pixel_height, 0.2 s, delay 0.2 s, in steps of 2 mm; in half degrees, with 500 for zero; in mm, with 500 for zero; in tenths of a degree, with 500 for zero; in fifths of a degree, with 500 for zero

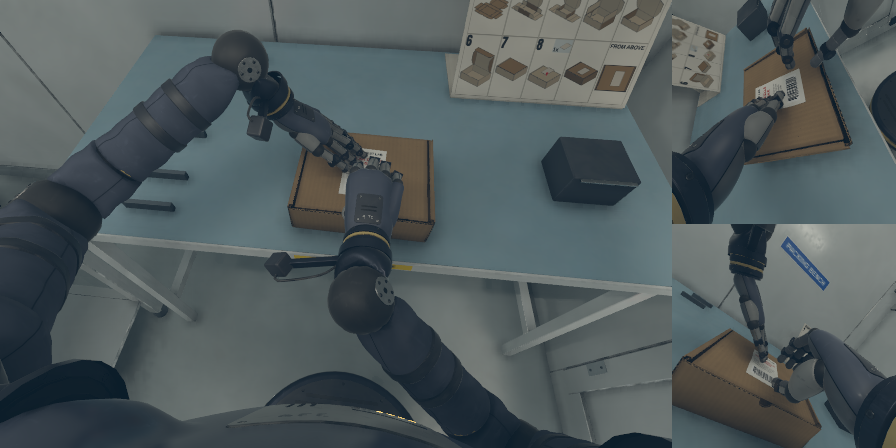R 42 426 329, 10 74 67, 10 -67 73, 24, tips 15 27 124, 21 66 125, 2 65 125, -13 64 121, -28 65 109. L -55 471 416, -16 99 -2, -97 -16 -17, 30, tips 56 -104 74, 27 -142 99, 6 -156 99, -17 -145 98, -40 -123 85. Base. Head 7 58. Camera 1346, 0 85 53, 100 0 0

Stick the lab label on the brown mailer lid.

R360187472500500500498t500501500i500500501m502501500r500501501l500503500 L304168434498499505486t500500500i500500498m496513513r499500500l500499499 B500500500
